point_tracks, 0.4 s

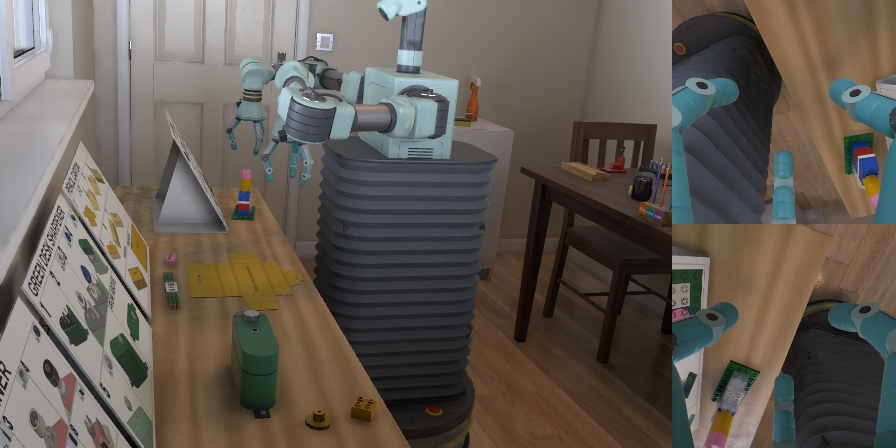R -276 -244 2283, -10 94 32, 99 8 6, 76, tips 0 -46 147, 39 23 146, -40 23 147. L -119 -121 1801, -8 95 29, -94 2 -35, 76, tips 0 46 147, 40 -23 147, -39 -23 147. Base. Camera 598, 7 -95 -29
0: (250.6, 108.6, 2.245)
1: (233.3, 144.7, 2.280)
2: (263.4, 147.5, 2.286)
3: (0.000, -0.046, 0.147)
4: (0.039, 0.023, 0.146)
5: (-0.040, 0.023, 0.147)
10: (290.5, 127.4, 1.766)
11: (268.9, 174.9, 1.784)
12: (305.6, 174.9, 1.817)
13: (0.000, 0.046, 0.147)
14: (0.040, -0.023, 0.147)
15: (-0.039, -0.023, 0.147)
base: (0.000, 0.000, 0.000)

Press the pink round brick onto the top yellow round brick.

0: (250.6, 108.7, 2.245)
1: (233.1, 144.8, 2.280)
2: (263.5, 147.5, 2.286)
3: (0.000, -0.047, 0.146)
5: (-0.039, 0.023, 0.147)
10: (294.0, 128.8, 1.748)
11: (272.4, 177.0, 1.765)
12: (309.4, 176.6, 1.800)
13: (0.000, 0.047, 0.147)
